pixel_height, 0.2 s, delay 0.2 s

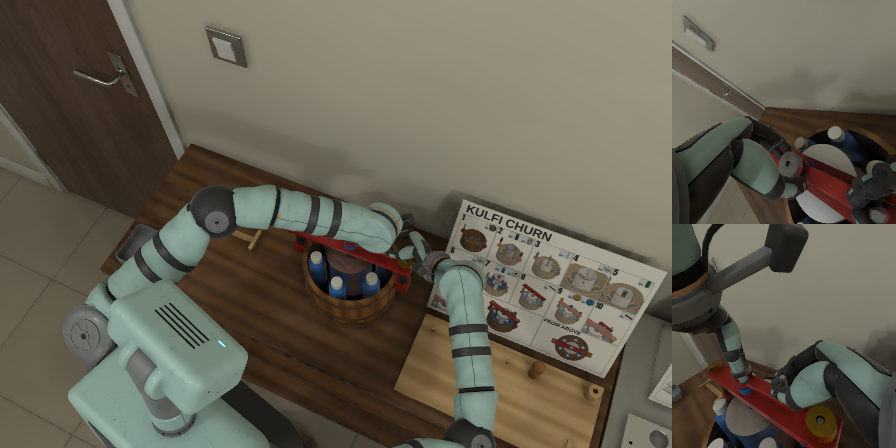R 63 1123 592, -84 53 13, 16 0 99, 0, tips 13 36 103, 18 44 104, 4 45 105. L -7 1117 624, 0 100 0, 61 0 -79, 36, tips 13 -15 104, 18 -63 105, 3 -64 105. Base. Camera 1352, -3 86 50, 100 4 0

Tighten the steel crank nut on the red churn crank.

R384248229t500502500i500498500m500498499 L350234235500506500487t500493500i500506500m500507500 B500500500
